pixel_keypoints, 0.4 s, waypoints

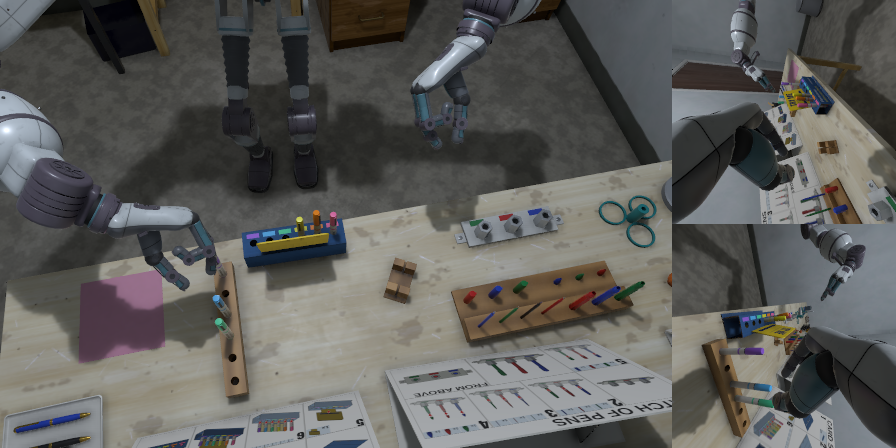R -247 86 849, 36 86 37, 86 -45 22, 16, tips 21 32 153, 23 84 155, 9 54 93. L 204 -161 891, 22 94 27, 95 -27 15, 8, tips 22 -38 154, 23 -78 155, 9 -54 93. Base. Camera 987, 1 -44 -90

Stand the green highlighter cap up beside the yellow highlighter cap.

R339520493360616492382599493t500500500i500500500m500500500 L636257491649357488638360490t500500500i500500500m500500500 B500500500
